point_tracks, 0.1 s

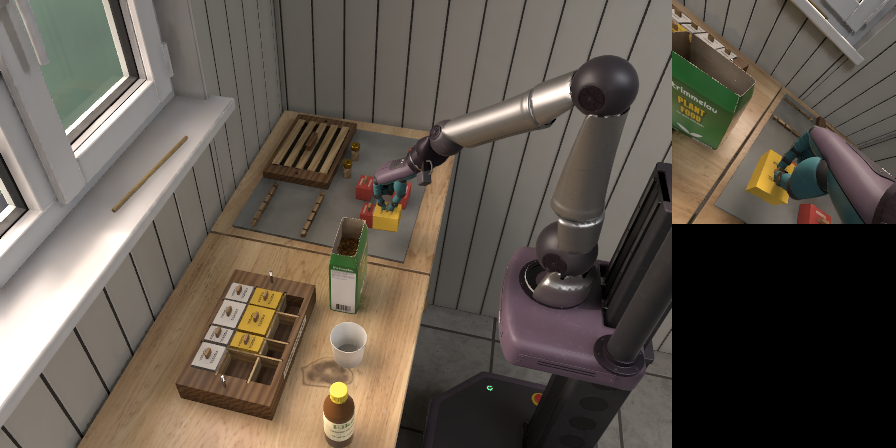R 124 -43 1364, 1 73 69, -96 -19 22, 0, tips 15 40 124, 16 56 125, 6 45 63, -10 43 56, -22 41 51. Base. Camera 1052, -1 -72 -69
0: (390.0, 164.6, 1.282)
1: (391.2, 205.5, 1.362)
2: (383.0, 203.9, 1.367)
3: (0.015, 0.040, 0.124)
4: (0.016, 0.056, 0.125)
5: (0.006, 0.045, 0.063)
6: (-0.010, 0.043, 0.056)
7: (-0.022, 0.041, 0.051)
base: (0.000, 0.000, 0.000)

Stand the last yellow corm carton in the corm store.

0: (385.6, 150.5, 1.244)
1: (387.2, 193.4, 1.324)
2: (378.6, 191.8, 1.329)
3: (0.016, 0.052, 0.120)
4: (0.018, 0.045, 0.121)
5: (0.006, 0.044, 0.063)
6: (-0.010, 0.044, 0.055)
7: (-0.021, 0.041, 0.052)
